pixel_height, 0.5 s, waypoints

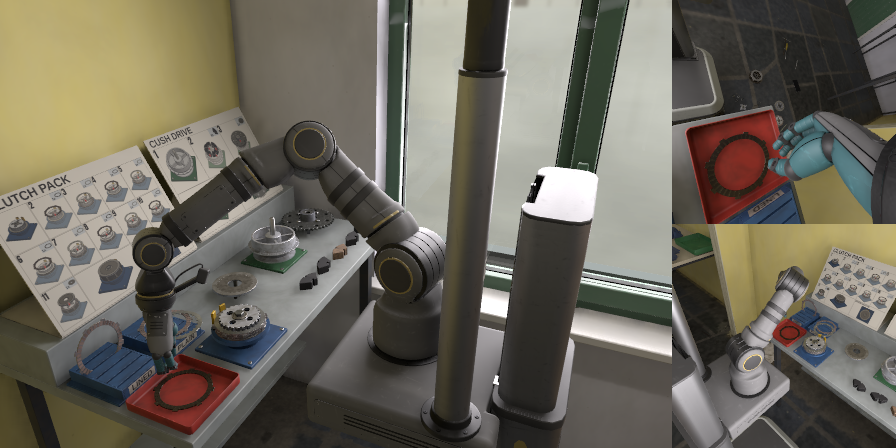R -312 630 786, -7 90 43, 3 43 -90, 11, tips 13 28 104, 20 51 105, 6 52 105. Base. Camera 744, -1 42 91, 100 2 0

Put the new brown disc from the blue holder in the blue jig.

R148319162455576503501t500500500i500499500m500500500 B500500500
